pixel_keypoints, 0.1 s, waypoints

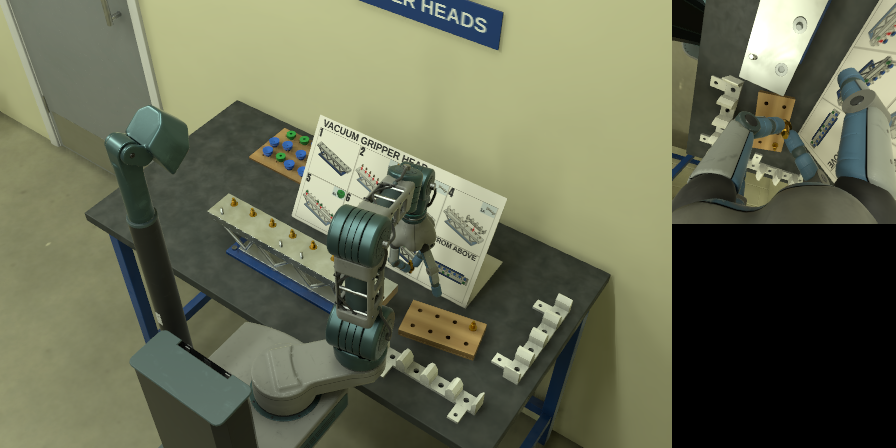R 173 92 1850, 4 70 71, 84 -41 35, 6, tips 0 -12 157, 97 0 156, 0 13 157, -99 0 155. Base. Camera 1579, -3 -70 -71

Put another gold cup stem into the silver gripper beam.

R543491512539547512546542511t500511495i500500500m500483490r501500501 B500500500
